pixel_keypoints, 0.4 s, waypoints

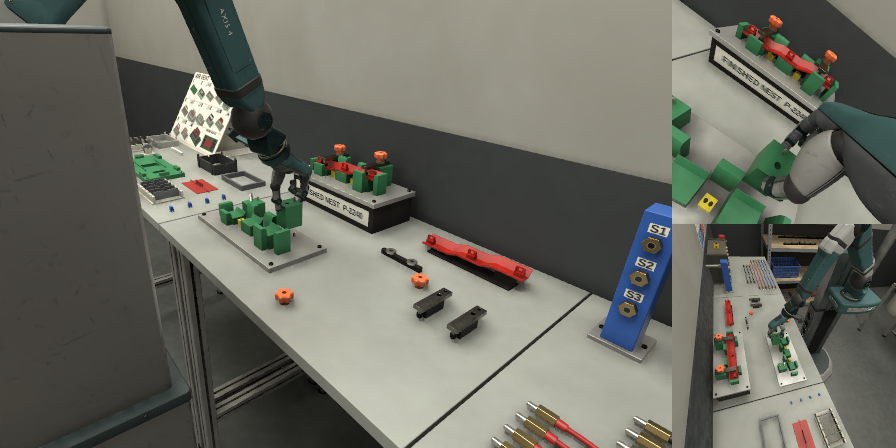R -103 -46 955, -14 86 50, 78 -21 59, 24, tips 15 19 124, 15 72 125, 6 45 63. Base. Camera 445, 3 -91 -42

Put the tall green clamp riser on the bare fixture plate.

R458401504448477509459473500t501520495i503480495m500500500 B500500500
